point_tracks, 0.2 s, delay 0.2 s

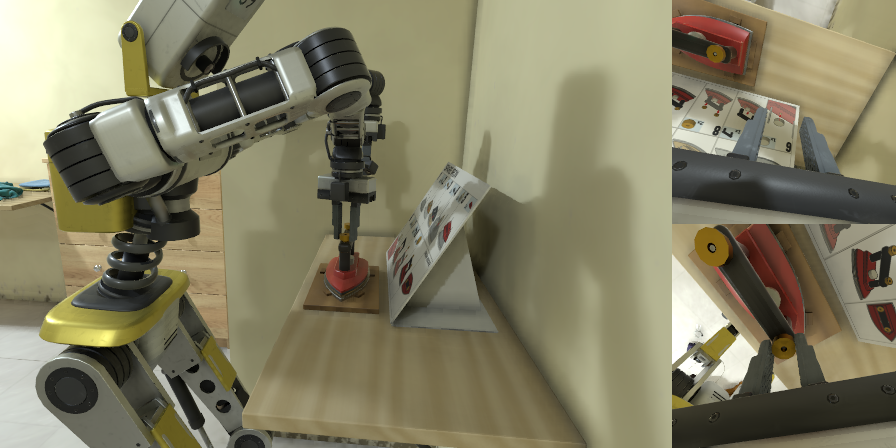R 20 21 853, -2 97 24, 90 12 -41, 25. L 75 -138 1040, -2 97 25, 5 -24 97, 38. Base. Camera 363, 2 -97 -24
0: (346.0, 175.6, 0.824)
1: (334.9, 231.6, 0.863)
2: (354.4, 234.4, 0.844)
10: (366.5, 119.9, 1.011)
11: (364.4, 167.3, 1.068)
12: (364.8, 169.9, 1.012)
base: (0.000, 0.000, 0.000)

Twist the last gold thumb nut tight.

0: (346.5, 176.2, 0.824)
1: (342.5, 231.1, 0.872)
2: (347.5, 236.0, 0.836)
10: (366.5, 119.9, 1.011)
11: (364.4, 167.3, 1.068)
12: (364.9, 169.9, 1.012)
